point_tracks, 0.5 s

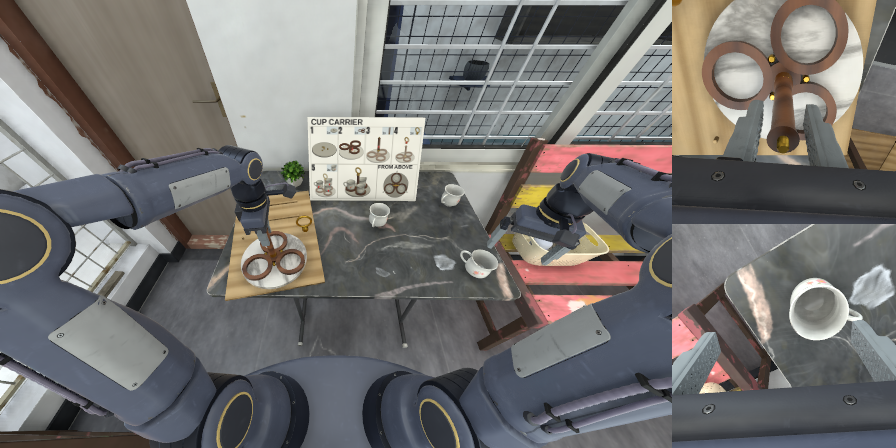R 454 67 558, 0 67 74, -91 -31 28, 110. L -191 32 612, 0 67 75, 11 74 -66, 33. Base. Head 0 48. Camera 897, 0 -67 -75
0: (551.9, 216.5, 0.468)
1: (547.8, 258.9, 0.540)
2: (488.5, 241.1, 0.576)
10: (252.9, 202.4, 0.523)
11: (264.1, 242.5, 0.595)
12: (265.9, 227.3, 0.630)
base: (0.000, 0.000, 0.000)
head: (-0.002, 0.839)

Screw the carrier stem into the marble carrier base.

10: (253.0, 202.4, 0.522)
11: (264.8, 237.6, 0.605)
12: (265.5, 231.8, 0.619)
head: (0.001, 0.839)
